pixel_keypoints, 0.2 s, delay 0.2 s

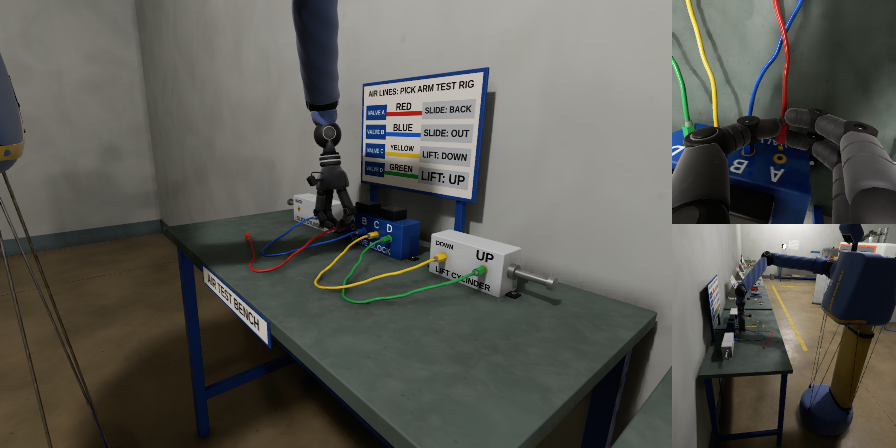R 3 12 1066, 10 99 12, -63 -3 78, 4, tips 0 -16 159, 15 10 161, -15 12 161. Base. Camera 336, 0 -97 -25

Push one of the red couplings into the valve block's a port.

R499442505505505508501504502t500519487i500484489m500481489 B500500500
